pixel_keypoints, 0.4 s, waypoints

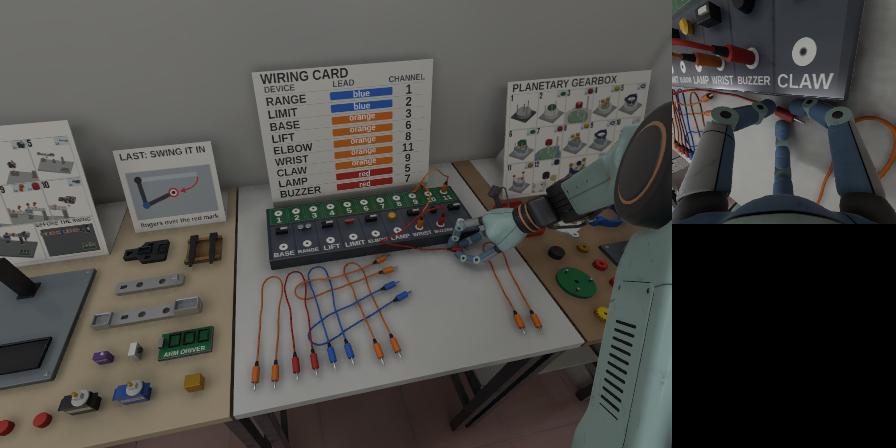R 290 53 760, -54 40 74, 74 64 20, 20, tips 0 -19 146, 15 7 146, -16 7 146. Base. Camera 598, 0 -70 -72

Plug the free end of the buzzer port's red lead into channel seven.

R668503504618529505624537501t500500500i483493491m516494492 B499501500
